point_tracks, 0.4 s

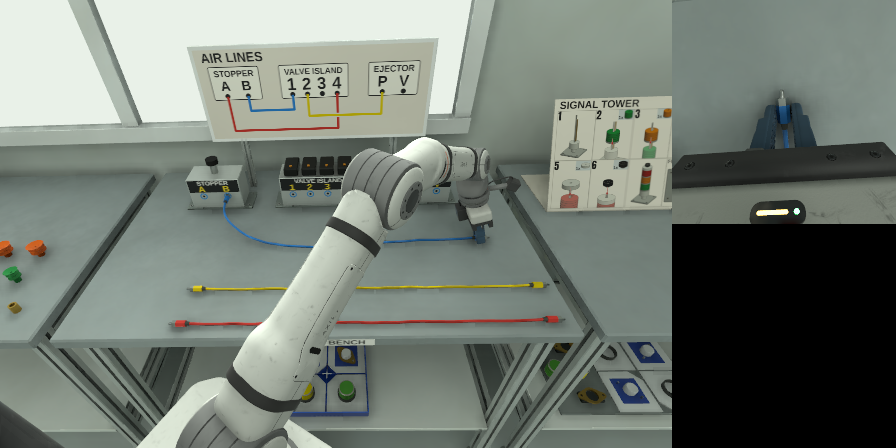R 369 30 934, 33 73 61, -1 64 -77, 17. Base. Camera 648, -4 -77 -64
0: (473.6, 199.0, 0.861)
1: (476.0, 229.9, 0.948)
2: (480.2, 239.5, 0.920)
base: (0.000, 0.000, 0.000)

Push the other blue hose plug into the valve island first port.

0: (473.2, 199.2, 0.862)
1: (476.9, 232.0, 0.942)
2: (479.2, 237.3, 0.926)
base: (0.000, 0.000, 0.001)
